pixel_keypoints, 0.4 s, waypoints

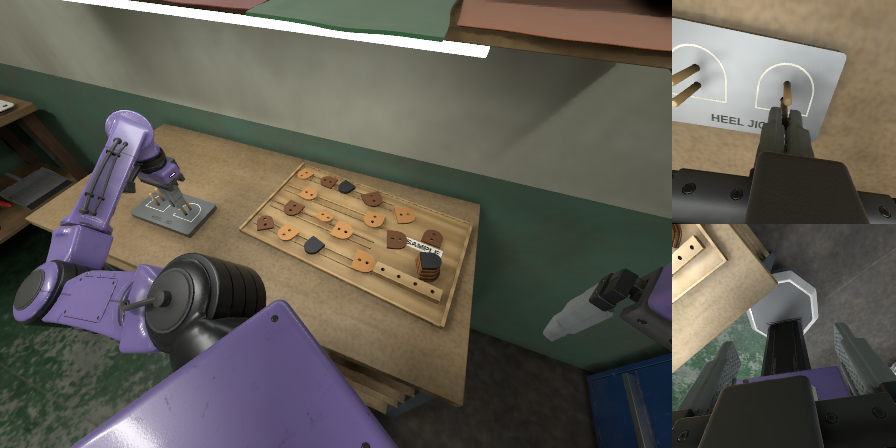R 254 130 241, 0 63 78, 64 59 -48, 94. L -426 -60 727, 0 63 78, 93 28 -23, 7. Base. Head 50 51. Camera 597, 0 -63 -78

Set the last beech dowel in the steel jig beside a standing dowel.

R907647497 L320416509345470510340467507 B500500499 E496497
